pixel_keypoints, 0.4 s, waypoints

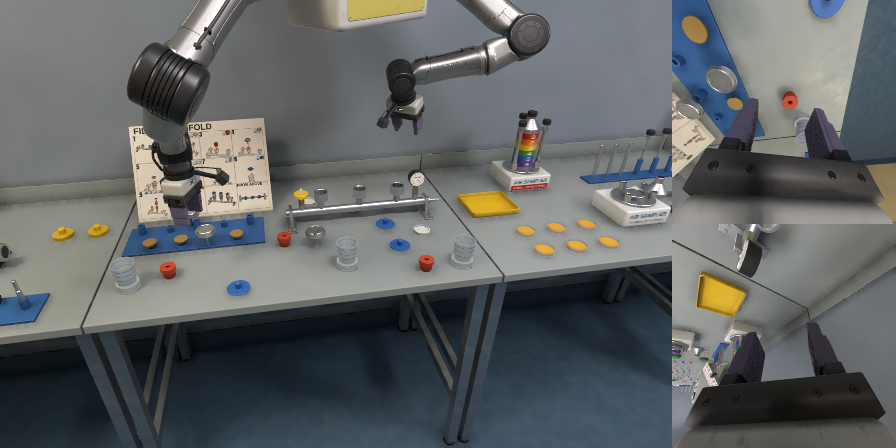R 215 -292 1337, 24 59 77, -83 -28 48, 53. L -363 -27 1104, 2 85 52, -19 52 -84, 58. Base. Camera 732, -1 -85 -52

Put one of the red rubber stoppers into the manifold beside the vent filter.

R565304500 L319479540322553539336527537 B500500500
